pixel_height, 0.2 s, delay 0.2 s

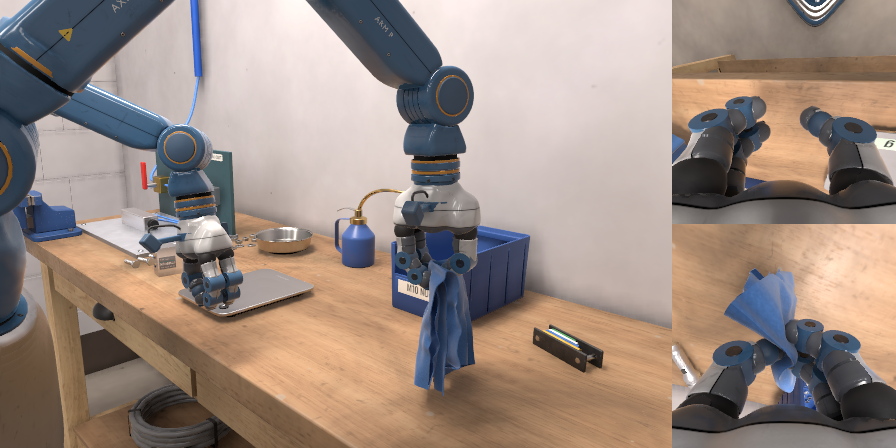R 128 220 673, 5 100 -4, -84 6 54, 0, tips 0 -8 111, 16 9 114, -16 9 114. L -192 290 793, 14 98 -15, -66 21 72, 30, tips 0 27 116, 15 -26 117, -15 -25 117. Camera 385, 0 23 97, 100 0 0

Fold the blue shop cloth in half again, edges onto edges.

R461281163499525497500t500505497i499495497m501494496 L209291095500500500501t500500500i500500500m500500500
